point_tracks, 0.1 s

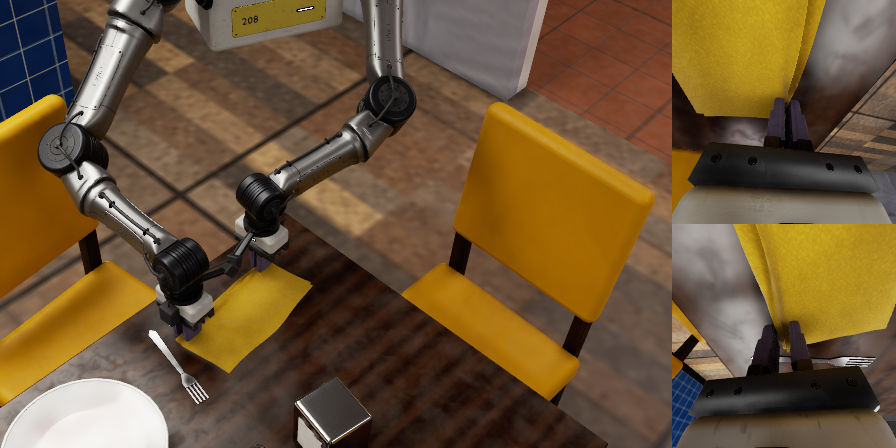R -274 191 1661, -5 70 72, 78 47 -40, 16. L -147 73 1786, -6 70 71, -78 -48 40, 4. Base. Camera 2103, 6 -70 -71
0: (182.0, 284.0, 1.575)
1: (179.4, 321.1, 1.668)
2: (193.5, 331.3, 1.654)
10: (260.7, 217.5, 1.700)
11: (256.3, 256.8, 1.791)
12: (265.5, 262.9, 1.781)
base: (0.000, 0.000, 0.000)

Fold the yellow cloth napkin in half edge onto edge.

0: (177.0, 279.4, 1.577)
1: (173.1, 315.6, 1.671)
2: (190.1, 327.9, 1.654)
10: (256.4, 213.4, 1.702)
11: (248.6, 250.5, 1.796)
12: (265.0, 261.4, 1.779)
